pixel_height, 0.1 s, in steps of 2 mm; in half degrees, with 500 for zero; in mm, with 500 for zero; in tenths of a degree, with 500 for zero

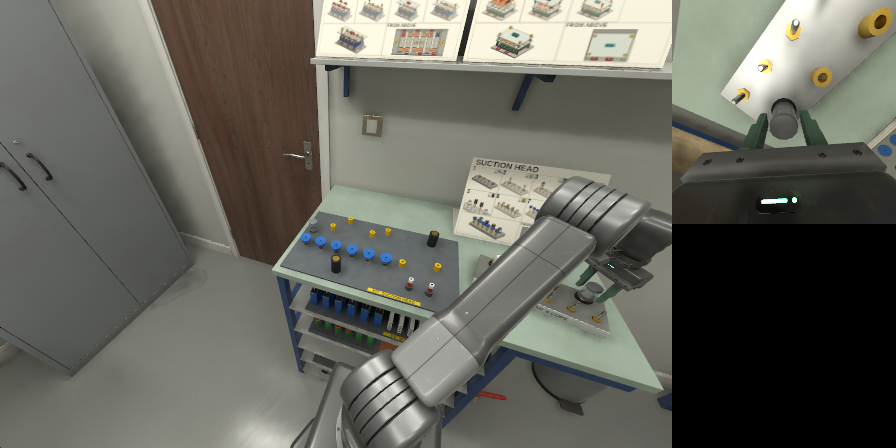R 719 584 427, 0 100 0, -25 0 97, 46. Base. Camera 1533, 0 63 78, 100 0 0

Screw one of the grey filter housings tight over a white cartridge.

R591289475500500500479
